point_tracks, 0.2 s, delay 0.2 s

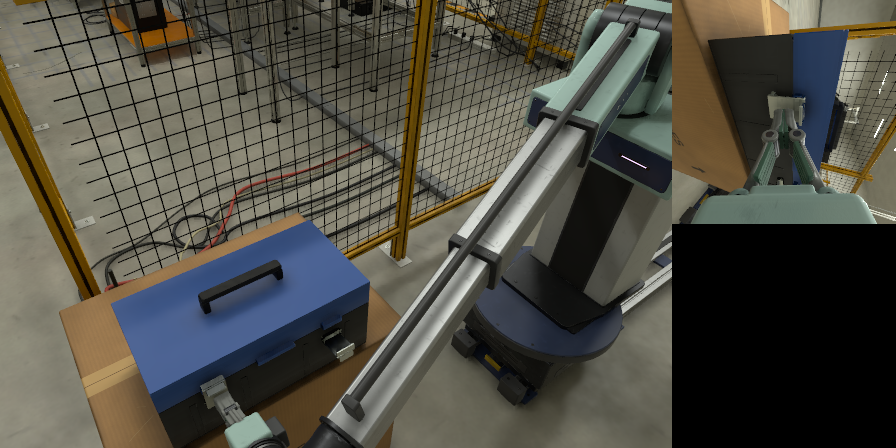R -172 279 782, -53 -28 80, -17 -89 -42, 0. Camera 1394, 0 -76 -65
0: (255.5, 452.8, 0.686)
1: (225.7, 407.9, 0.786)
2: (222.3, 398.4, 0.778)

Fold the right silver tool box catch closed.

0: (284.9, 449.2, 0.707)
1: (252.2, 405.9, 0.807)
2: (249.1, 396.6, 0.799)
